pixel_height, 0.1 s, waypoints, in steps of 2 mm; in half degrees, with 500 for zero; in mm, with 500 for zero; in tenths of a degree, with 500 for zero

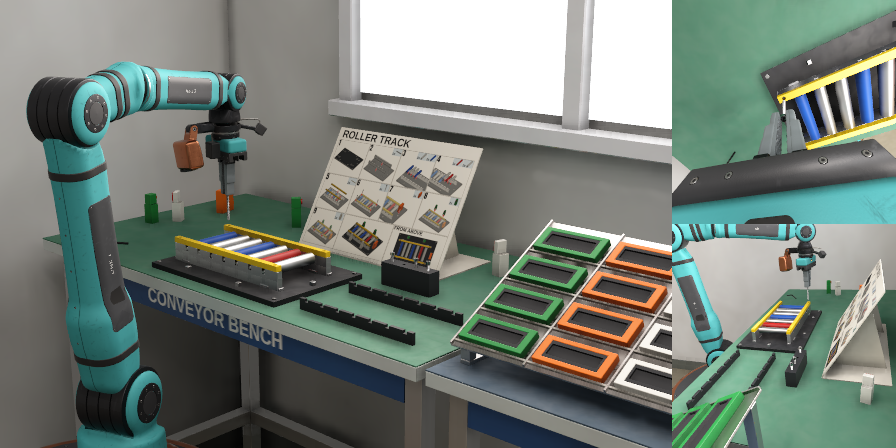R -253 538 2381, 0 100 0, 58 0 -81, 8. Base. Camera 1508, 0 25 97, 100 1 0

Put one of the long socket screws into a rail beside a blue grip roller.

R227190483500500500492 B500499500
